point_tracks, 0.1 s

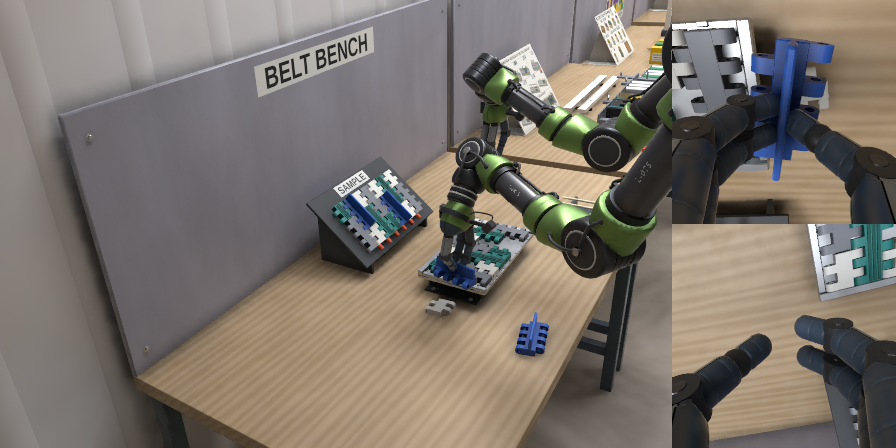R 422 -190 1621, 8 89 45, -70 37 -61, 16, tips 0 -17 146, 12 16 147, -12 16 147. L 262 86 1351, 5 88 48, -69 38 -62, 0, tips 0 8 145, 12 -9 146, -12 -9 146. Base. Camera 1641, -8 -89 -45
0: (496.3, 106.9, 1.567)
1: (498.3, 149.1, 1.632)
2: (491.0, 153.2, 1.610)
3: (0.000, -0.017, 0.146)
4: (0.012, 0.016, 0.147)
5: (-0.012, 0.016, 0.147)
10: (456.5, 214.1, 1.294)
11: (451.6, 264.2, 1.344)
12: (456.9, 260.4, 1.357)
13: (0.000, 0.008, 0.145)
14: (0.012, -0.009, 0.146)
15: (-0.012, -0.009, 0.146)
base: (0.000, 0.000, 0.000)

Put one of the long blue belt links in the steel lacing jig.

0: (496.3, 106.9, 1.567)
1: (498.3, 149.2, 1.632)
2: (491.0, 153.3, 1.610)
10: (457.5, 198.7, 1.358)
11: (453.2, 246.9, 1.410)
12: (457.5, 243.2, 1.423)
13: (0.000, -0.006, 0.137)
14: (0.012, 0.003, 0.141)
15: (-0.012, 0.003, 0.141)
